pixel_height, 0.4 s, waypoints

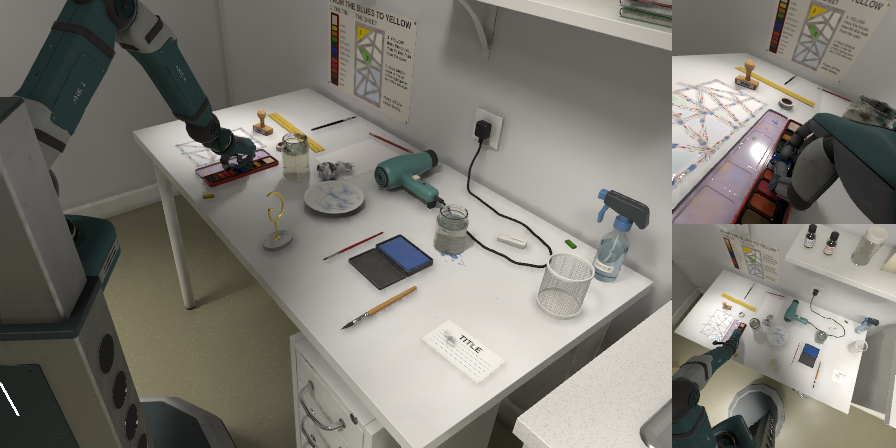R -260 703 1245, -22 93 30, 81 0 59, 1, tips 18 34 106, 19 57 109, 7 44 67. Base. Camera 717, 0 58 81, 100 -1 0

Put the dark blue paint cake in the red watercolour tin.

R236169008504504503499t500503498i501497498m500500500 B500500500
